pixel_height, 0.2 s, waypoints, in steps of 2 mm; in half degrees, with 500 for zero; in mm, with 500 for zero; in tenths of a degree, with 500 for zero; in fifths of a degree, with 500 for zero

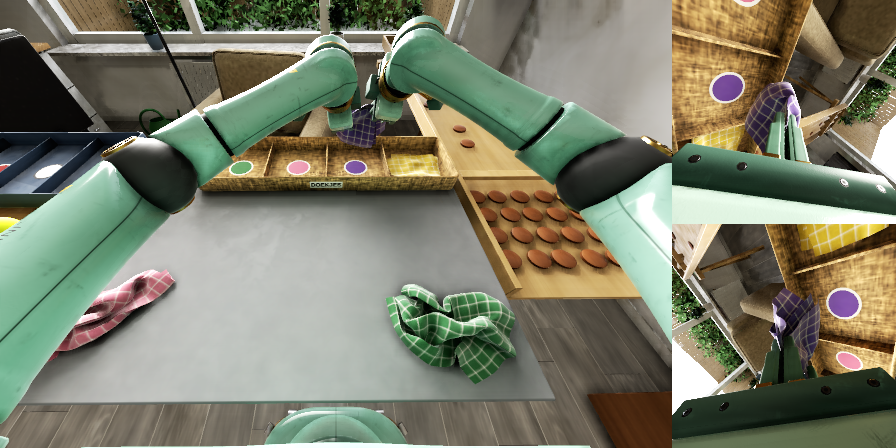R 95 249 551, -12 68 72, -12 71 -69, 3. L 16 270 552, 12 68 72, -14 -71 69, 3. Base. Head 0 52. Camera 1206, 0 78 62, 100 0 0

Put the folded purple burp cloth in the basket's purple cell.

R373107471504501500497 L341115461503499500497 B500500500 E500500
